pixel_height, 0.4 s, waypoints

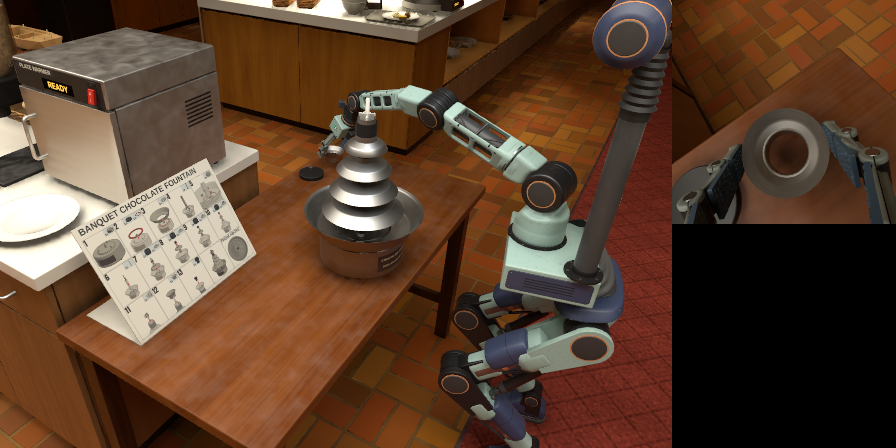R -2 866 1833, -32 84 44, 81 0 59, 84. Base. Camera 923, 1 54 84, 100 -1 0

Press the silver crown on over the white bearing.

R331148063500500500487
